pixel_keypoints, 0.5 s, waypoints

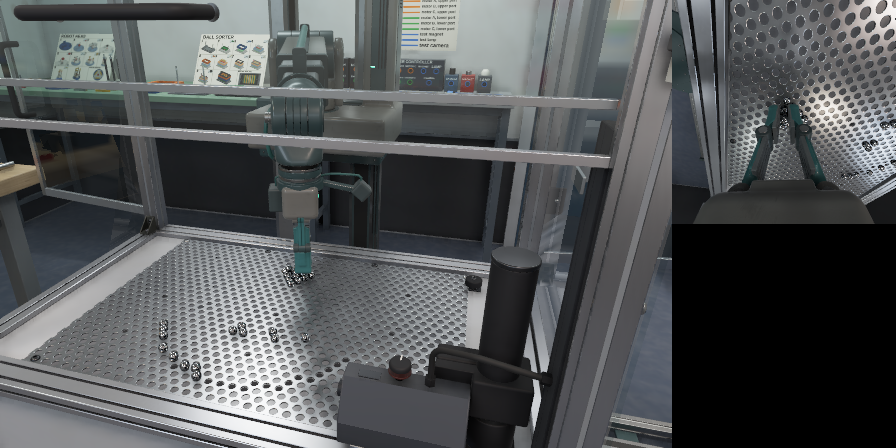R -52 59 757, 0 92 40, 4 39 -92, 11. Camera 382, 0 -92 -39

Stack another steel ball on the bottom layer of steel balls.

R464449501467546505466564495
